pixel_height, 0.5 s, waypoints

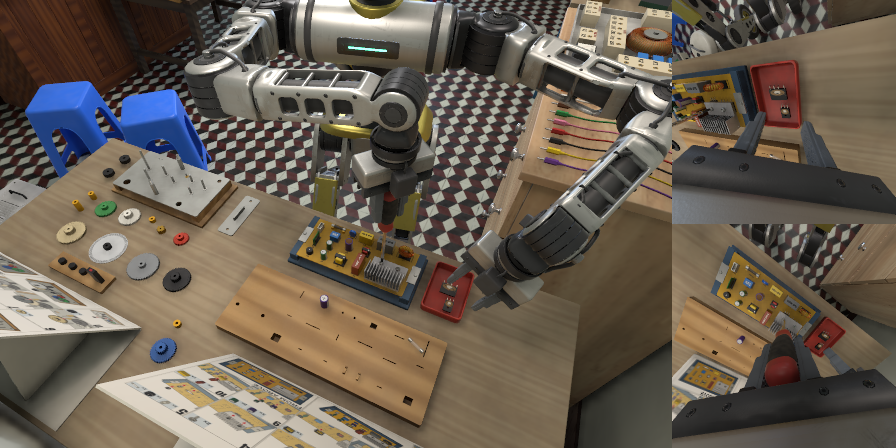R 73 498 436, 0 100 0, 93 0 37, 29. L 214 623 357, -31 94 15, 64 32 -69, 50. Base. Camera 673, -2 77 64, 100 2 0

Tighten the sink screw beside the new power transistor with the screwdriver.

R386212170500443500471 B500500500
